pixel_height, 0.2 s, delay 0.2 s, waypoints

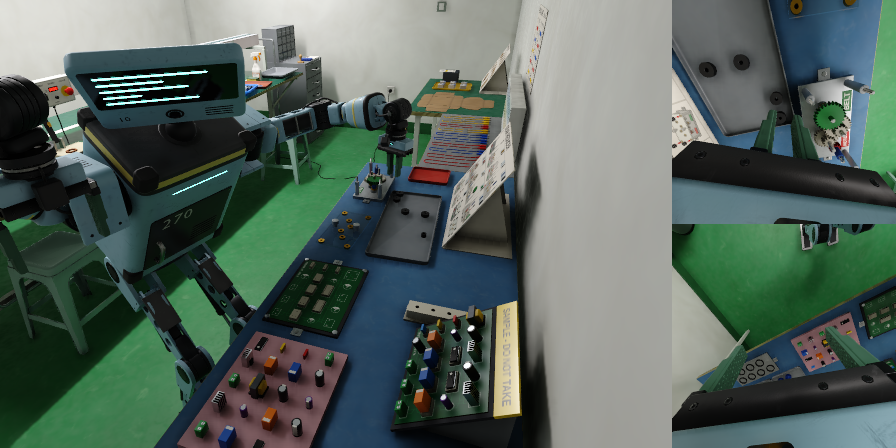R -421 337 525, 0 100 0, 59 0 81, 110. L 184 567 1305, 0 100 0, -72 0 70, 22. Base. Camera 682, -1 51 86, 100 2 0

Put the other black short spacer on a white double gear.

R063244345500500500500 L411190114500533500501 B500500500
